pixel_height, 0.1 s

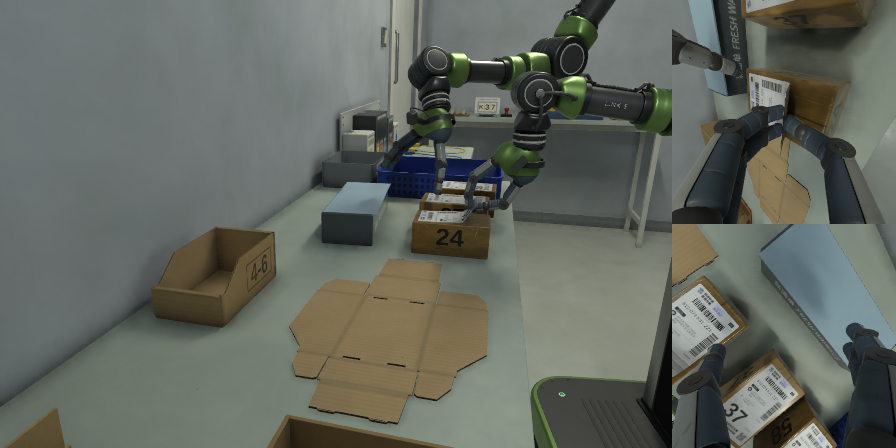R 166 242 1109, -37 93 -5, -64 -22 73, 126, tips 0 -75 145, 12 74 146, -12 74 146. L 274 274 987, -62 77 17, 74 64 -21, 0, tips 0 6 144, 12 -6 146, -12 -6 146. Base. Camera 374, 0 30 95, 100 1 0

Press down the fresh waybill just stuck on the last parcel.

R405188111500500500499t500500500 L473205096500500500500t500502500i500497500m500497500 B500500500
